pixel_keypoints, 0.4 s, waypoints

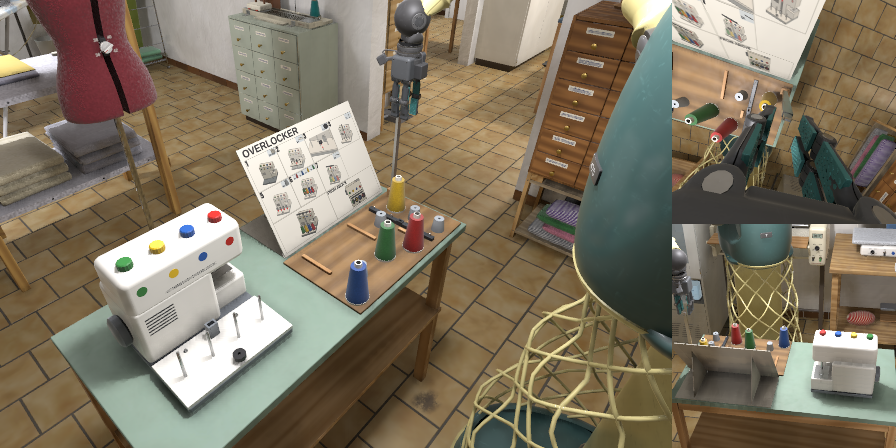R 185 -311 1219, 1 79 61, 65 -47 60, 33. Camera 794, 0 -79 -61

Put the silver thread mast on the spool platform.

R570288526561356525571346524
